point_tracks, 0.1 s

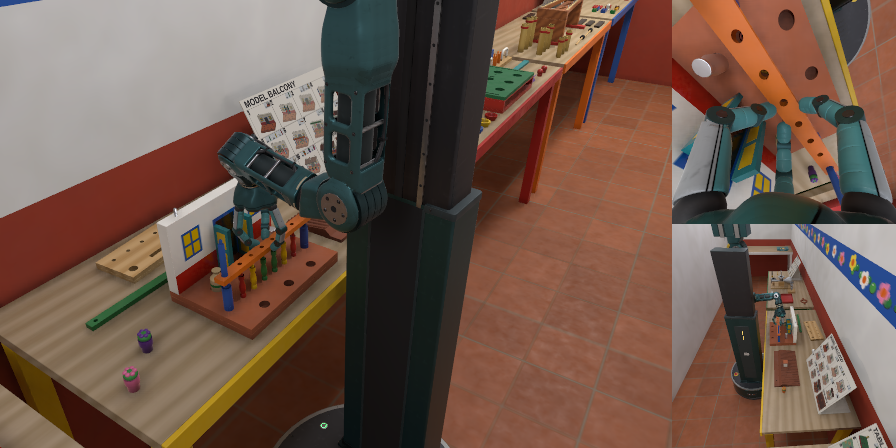R -157 36 1190, 7 87 49, -7 50 -86, 26, tips 0 -19 149, 25 14 152, -15 8 149. Base. Camera 774, 0 -85 -53
0: (254.9, 190.0, 1.131)
1: (264.5, 234.1, 1.210)
2: (260.6, 245.4, 1.170)
3: (0.000, -0.019, 0.149)
4: (0.025, 0.014, 0.152)
5: (-0.015, 0.008, 0.149)
base: (0.000, 0.000, 0.000)

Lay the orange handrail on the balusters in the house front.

0: (255.0, 190.2, 1.132)
1: (264.0, 236.1, 1.205)
2: (261.4, 243.6, 1.178)
3: (0.000, -0.017, 0.148)
4: (0.008, 0.005, 0.145)
5: (-0.010, 0.005, 0.147)
